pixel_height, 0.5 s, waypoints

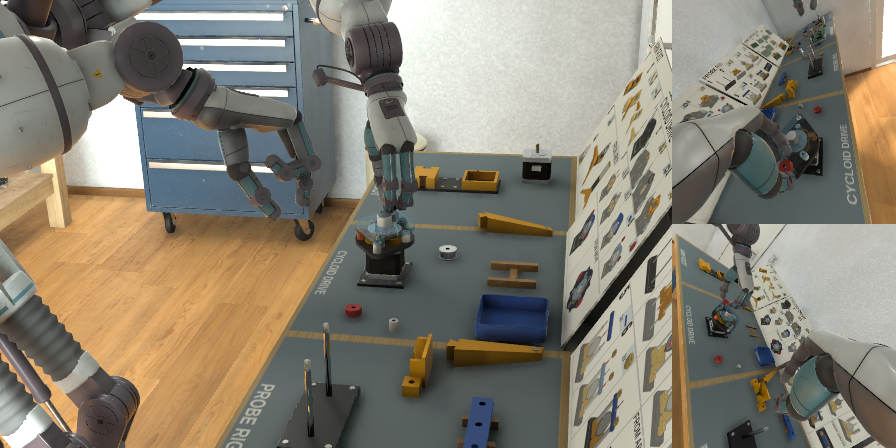R -79 437 1178, 29 95 -14, 85 -20 48, 10, tips 21 36 153, 24 79 155, 9 55 93. L 67 574 1545, 0 100 0, -32 0 95, 27, tips 21 -34 153, 34 -82 154, 9 -81 154. Base. Camera 691, -1 37 93, 100 4 0

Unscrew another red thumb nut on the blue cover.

R286197254t500500500i500500500m500500500 L390195117500570500499t500500500i500501500m500500500 B500500500
